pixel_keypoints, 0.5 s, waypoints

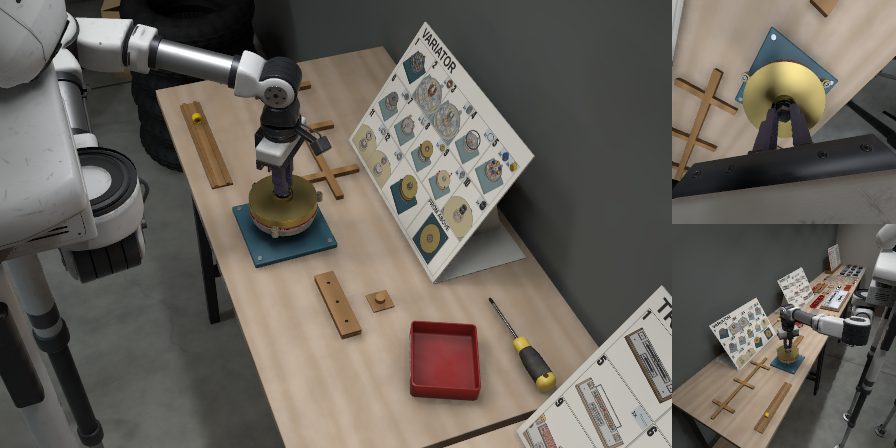R -95 -73 1492, -2 70 72, -38 66 -65, 18. Base. Camera 1982, 3 -70 -72

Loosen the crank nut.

R445362500453426503440453497 B500500500
